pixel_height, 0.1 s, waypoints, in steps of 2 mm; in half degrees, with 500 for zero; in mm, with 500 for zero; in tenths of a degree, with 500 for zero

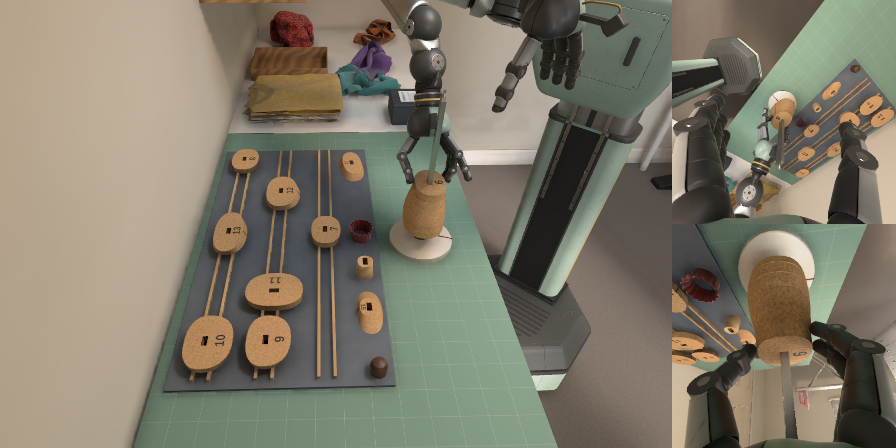R 203 592 817, 4 85 -52, 100 -4 2, 65, tips 0 -41 145, 23 37 146, 0 41 147, -23 80 145. L 304 318 671, 0 100 1, -79 0 -61, 126, tips 0 76 145, 23 -74 147, 0 -74 147, -23 -74 147. Base. Camera 1575, 0 67 74, 100 0 0

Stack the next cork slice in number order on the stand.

R427165499498499501503t500497500i500503500m500502500r500500500 L530087629 B501500500
